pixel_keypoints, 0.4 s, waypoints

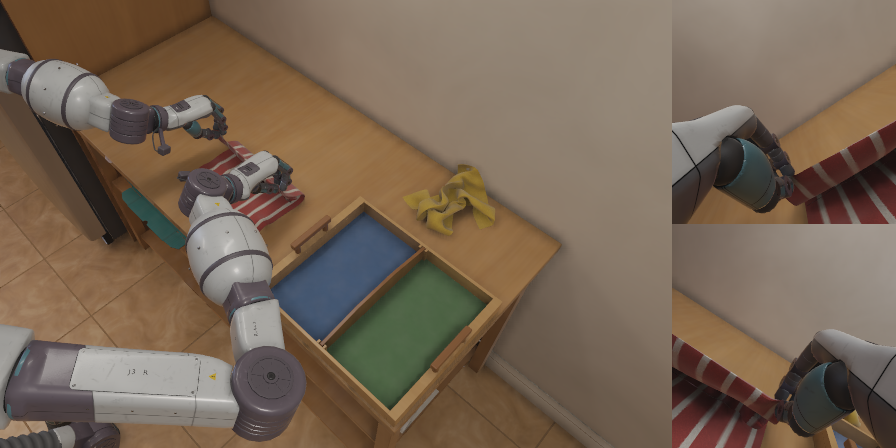R -148 -94 1319, 30 30 91, 64 -77 4, 0, tips 21 52 151, 28 70 154, 6 67 153. L -315 -243 1429, 29 30 91, -64 77 -4, 0, tips 22 -52 151, 30 -69 154, 6 -67 152. Base. Camera 1114, -1 -59 -81

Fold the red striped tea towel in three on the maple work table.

R419410499437445499442436500t504525489i501483493m501492496 L357326499378365499383356499t503483493i499513494m500503499 B500500500
